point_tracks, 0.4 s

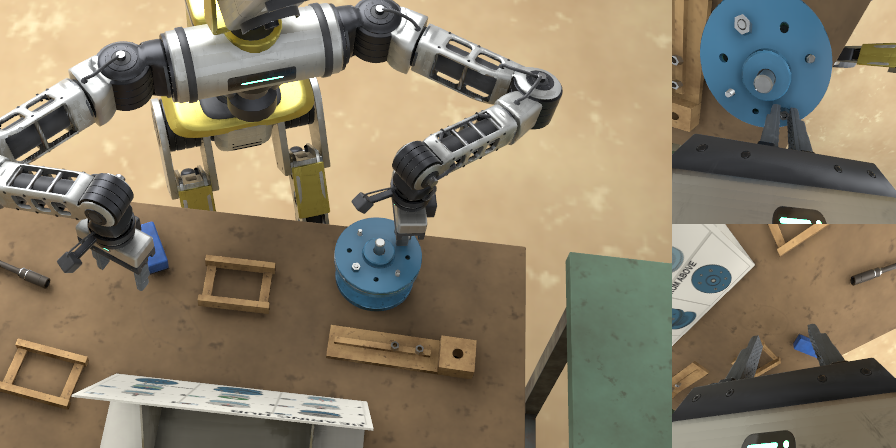R -341 76 1712, -6 53 85, -87 -44 22, 65. L 114 18 1856, -6 53 85, -6 -85 52, 12. Base. Camera 2466, 6 -53 -84
0: (112.8, 231.1, 1.610)
1: (143.7, 282.5, 1.703)
2: (99.7, 258.6, 1.721)
10: (409.1, 195.4, 1.754)
11: (399.8, 225.6, 1.864)
12: (401.5, 241.4, 1.848)
base: (0.000, 0.000, 0.000)

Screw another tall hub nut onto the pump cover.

0: (112.7, 231.2, 1.610)
1: (143.6, 282.6, 1.703)
2: (99.6, 258.7, 1.721)
10: (408.6, 195.1, 1.755)
11: (404.6, 229.9, 1.860)
12: (396.2, 236.2, 1.853)
